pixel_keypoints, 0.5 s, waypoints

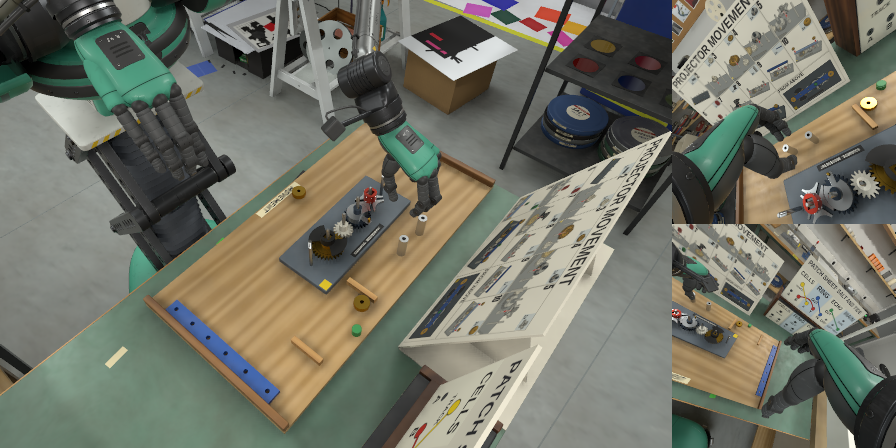R -207 -109 588, -1 61 79, 71 56 -42, 96, tips 15 -12 123, 21 106 124, 4 106 125, -13 107 122, -28 104 102. L 118 -39 806, 1 64 77, -79 -47 40, 31, tips 15 -24 124, 24 -70 125, 6 -69 125, -10 -40 66, -21 -39 60. Base. Camera 724, 1 -61 -79

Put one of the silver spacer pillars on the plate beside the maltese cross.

R303237499 L596397540575464536599483536t500501500i500500500m500500500r500500499l500500500 B500500500
